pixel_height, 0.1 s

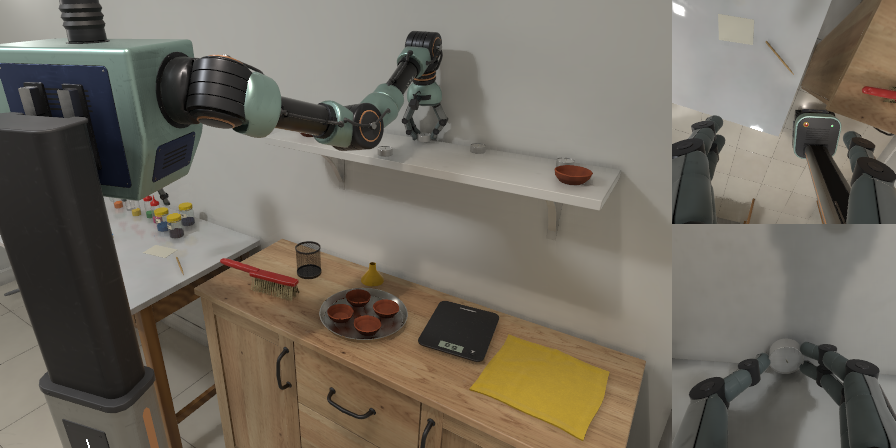R 234 348 1305, 11 97 21, -89 0 45, 31, tips 0 -23 145, 12 26 147, -12 25 147. L -602 560 1409, 0 100 0, 94 0 -33, 126, tips 0 75 145, 12 -74 147, -12 -74 147. Base. Camera 834, -1 43 91, 100 2 0

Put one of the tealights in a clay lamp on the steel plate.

R424130494500500500485t500505499i500496499m500496499 L145197274 B500500500
